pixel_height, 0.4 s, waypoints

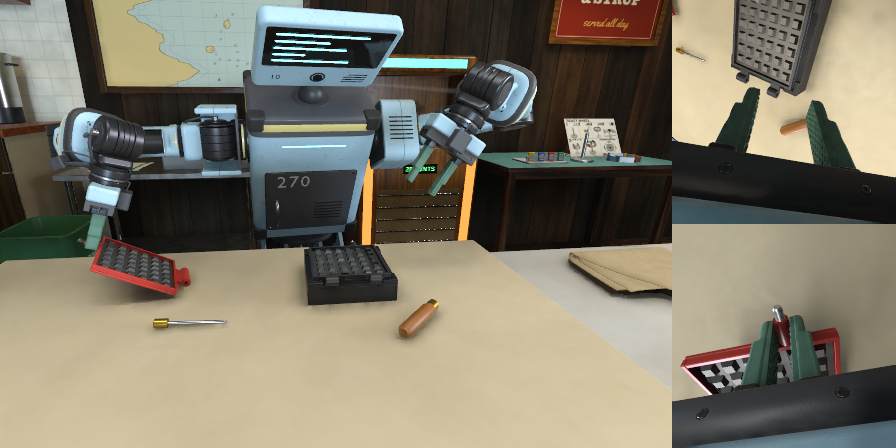R -473 269 688, -33 93 -14, -41 0 91, 12. L 171 157 724, -52 85 -8, 85 52 7, 43. Base. Camera 373, 0 32 95, 100 0 0

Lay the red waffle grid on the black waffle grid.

R087231142482458525488 L422182215 B500500500
